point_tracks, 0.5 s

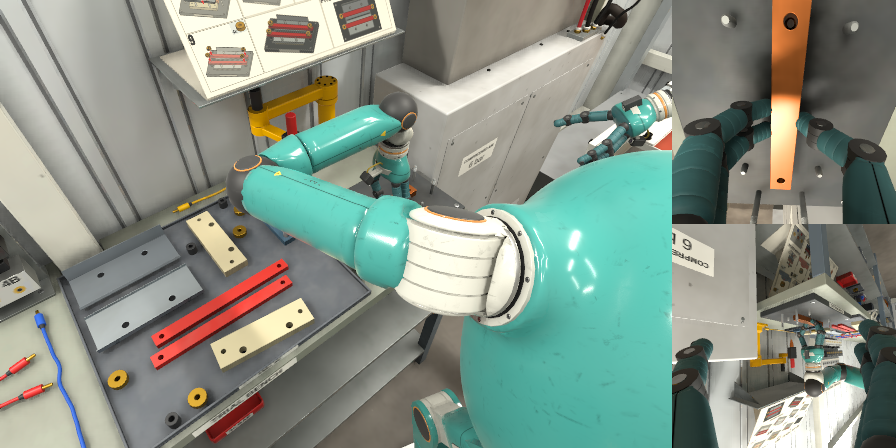R 524 -183 884, -83 36 42, -2 74 -67, 126, tips 0 -75 146, 12 74 147, -12 74 147. L 113 -47 907, 0 67 74, -63 -58 53, 17, tips 0 18 145, 12 -16 146, -12 -16 146. Base. Camera 683, 0 -67 -74
0: (634.5, 114.8, 0.833)
1: (560.4, 121.6, 0.933)
2: (585.3, 161.5, 0.835)
3: (0.000, -0.075, 0.146)
4: (0.012, 0.074, 0.147)
5: (-0.012, 0.074, 0.147)
10: (390.4, 160.5, 0.818)
11: (379.3, 197.8, 0.916)
12: (390.7, 206.8, 0.897)
13: (0.000, 0.018, 0.145)
14: (0.012, -0.016, 0.146)
15: (-0.012, -0.016, 0.146)
base: (0.000, 0.000, 0.000)

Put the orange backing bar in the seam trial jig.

0: (634.6, 114.7, 0.833)
1: (560.5, 121.7, 0.933)
2: (585.5, 161.5, 0.834)
10: (390.3, 163.2, 0.822)
11: (381.3, 201.6, 0.917)
12: (388.5, 207.4, 0.905)
13: (0.000, 0.017, 0.145)
14: (0.012, -0.015, 0.146)
15: (-0.012, -0.015, 0.146)
